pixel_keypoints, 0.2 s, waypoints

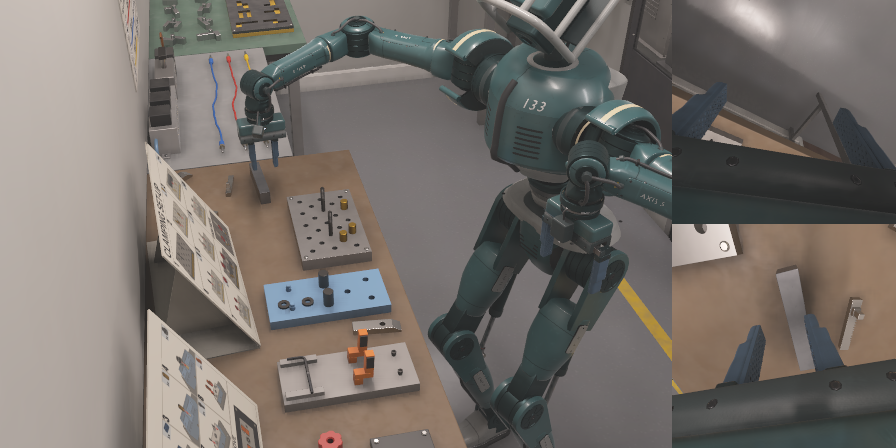R -175 -151 1973, 4 82 57, -97 18 -19, 42. L 407 75 1391, 3 81 58, 48 50 -72, 110. Base. Camera 1108, -3 -81 -58

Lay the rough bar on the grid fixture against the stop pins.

R419351515436410515411417515 L741478500 B500500500
